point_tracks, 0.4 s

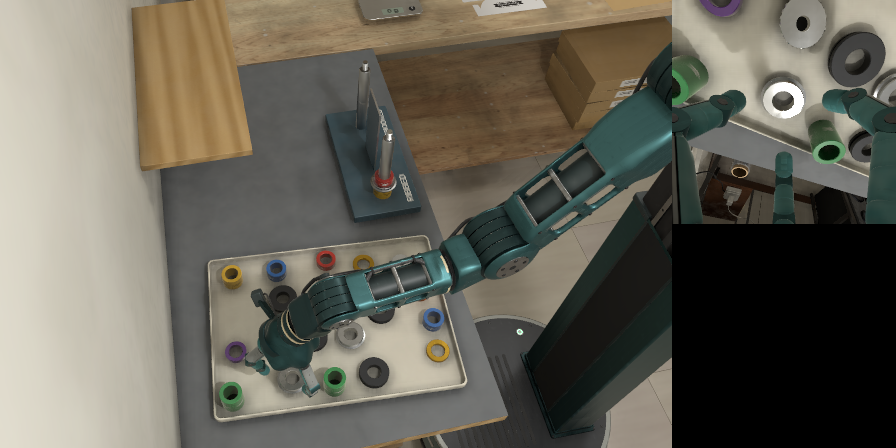R -78 250 1103, -2 56 83, 99 -8 8, 76, tips 0 -46 152, 41 23 152, -40 23 152. Base. Camera 1124, 2 -56 -83
0: (287.7, 337.4, 1.004)
1: (263.1, 368.2, 1.099)
2: (318.0, 362.7, 1.107)
3: (0.000, -0.046, 0.152)
4: (0.041, 0.023, 0.152)
5: (-0.040, 0.023, 0.152)
base: (0.000, 0.000, 0.000)

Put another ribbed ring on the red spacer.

0: (289.0, 347.2, 1.035)
1: (267.7, 376.1, 1.131)
2: (315.9, 370.9, 1.138)
3: (0.000, -0.041, 0.153)
4: (0.035, 0.020, 0.152)
5: (-0.034, 0.020, 0.152)
